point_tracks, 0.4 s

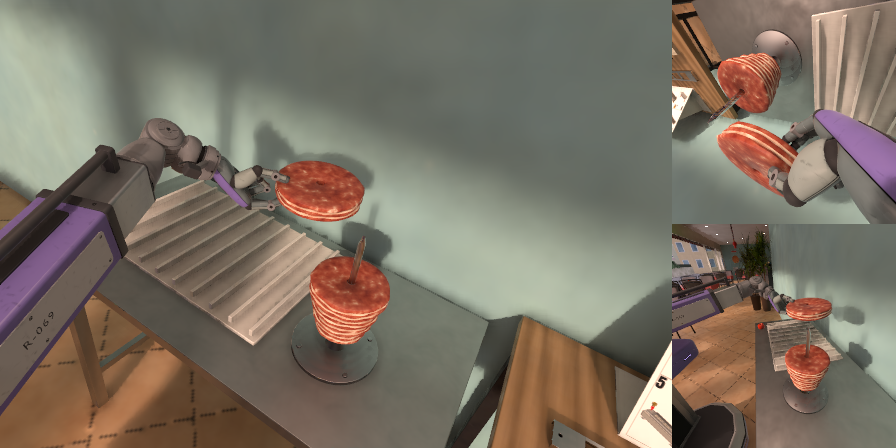R -101 -76 770, 97 -16 16, 3 79 62, 27, tips 19 34 120, 24 76 123, 7 75 123, -8 29 64, -17 31 56. Base. Camera 725, 17 -81 -56
0: (220.7, 193.5, 0.751)
1: (281.9, 173.9, 0.756)
2: (284.5, 194.3, 0.785)
3: (0.019, 0.034, 0.120)
4: (0.024, 0.076, 0.123)
5: (0.007, 0.075, 0.123)
6: (-0.008, 0.029, 0.064)
7: (-0.017, 0.031, 0.056)
base: (0.000, 0.000, 0.000)

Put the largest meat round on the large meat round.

0: (252.3, 208.7, 0.707)
1: (318.3, 197.6, 0.697)
2: (319.5, 212.5, 0.716)
3: (0.022, 0.065, 0.100)
4: (0.022, 0.056, 0.119)
5: (0.006, 0.056, 0.117)
6: (-0.009, 0.029, 0.062)
7: (-0.017, 0.031, 0.058)
